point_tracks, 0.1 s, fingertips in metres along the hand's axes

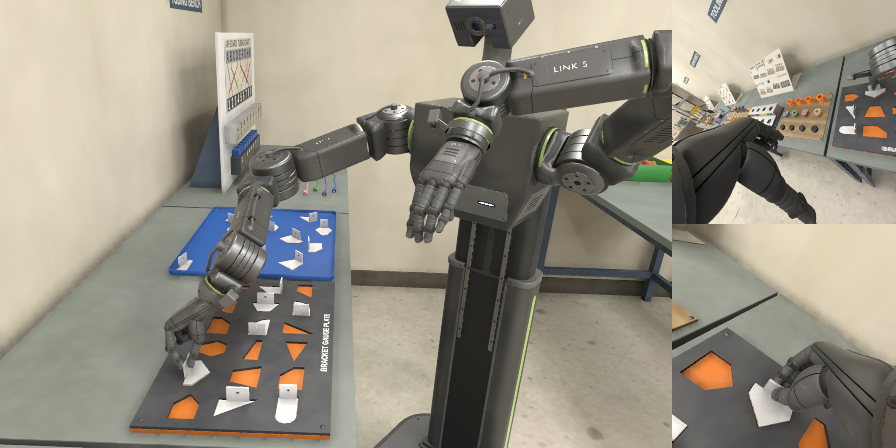R -255 234 865, 1 99 17, -100 1 -2, 0, tips 13 34 104, 20 45 105, 6 44 106, -9 36 47, -18 35 43. L 137 -1 720, -4 93 35, 65 -25 72, 81, tips 13 10 103, 18 -89 104, 3 -90 105, -11 -90 102, -24 -88 86. Base. Camera 571, 4 -94 -35
0: (181.6, 292.5, 0.845)
1: (191.6, 360.1, 0.865)
2: (179.8, 360.3, 0.865)
3 thumb: (0.013, 0.034, 0.104)
4 index: (0.020, 0.045, 0.105)
5 middle: (0.006, 0.044, 0.106)
6 ring: (-0.009, 0.036, 0.047)
7 little: (-0.018, 0.035, 0.043)
10: (440.6, 138.3, 0.678)
11: (448.7, 213.9, 0.756)
12: (412.4, 231.4, 0.684)
13 thumb: (0.013, 0.010, 0.103)
14 index: (0.018, -0.089, 0.104)
15 middle: (0.003, -0.090, 0.105)
16 ring: (-0.011, -0.090, 0.102)
17 little: (-0.024, -0.088, 0.086)
base: (0.000, 0.000, 0.000)

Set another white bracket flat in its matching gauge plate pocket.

0: (182.1, 293.3, 0.845)
1: (190.6, 361.3, 0.864)
2: (178.8, 361.2, 0.864)
3 thumb: (0.014, 0.048, 0.099)
4 index: (0.019, 0.040, 0.103)
5 middle: (0.005, 0.038, 0.103)
10: (440.7, 138.2, 0.678)
11: (448.7, 213.8, 0.757)
12: (412.4, 231.3, 0.684)
